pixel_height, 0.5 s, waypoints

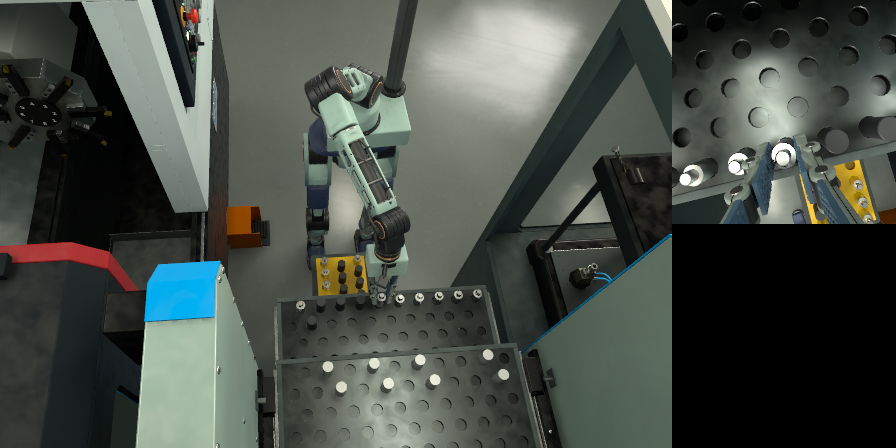R 175 1393 521, 2 97 -26, -100 0 -9, 24. Base. Camera 1723, 3 88 47, 100 -4 0

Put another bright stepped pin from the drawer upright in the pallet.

R375276368500500500490 B500500500
